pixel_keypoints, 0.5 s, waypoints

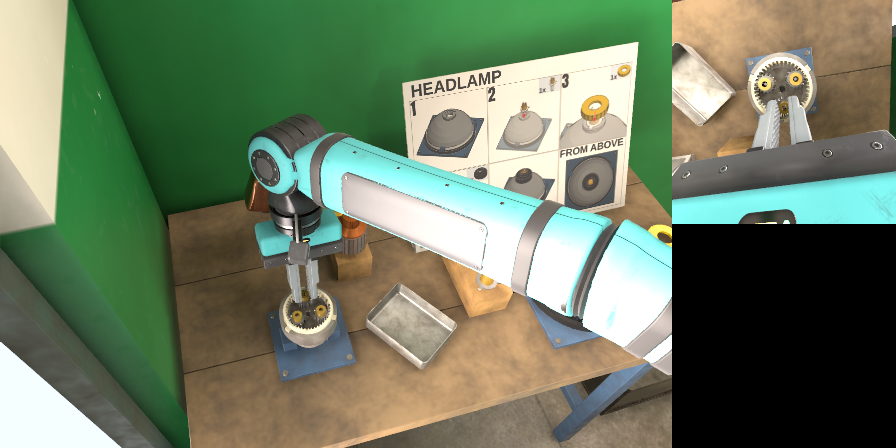R -46 98 801, 4 83 56, -95 21 -23, 13. Camera 813, -1 -61 -80

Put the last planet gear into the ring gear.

R461497503482592505454603502
